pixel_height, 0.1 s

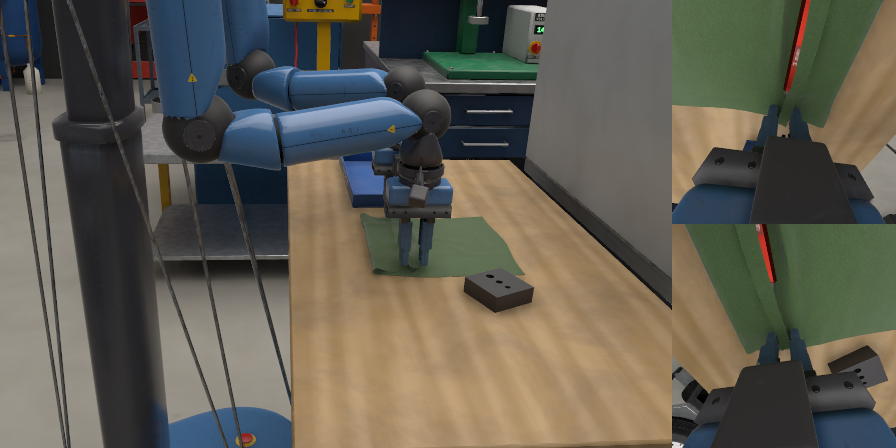R 133 436 927, 0 100 0, 100 0 4, 20. L 123 435 1124, 0 100 0, -100 0 -5, 20. Base. Camera 460, 1 38 92, 100 -2 0

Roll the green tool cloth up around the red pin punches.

R424245041500500500510 L405200041500500500510 B500500500
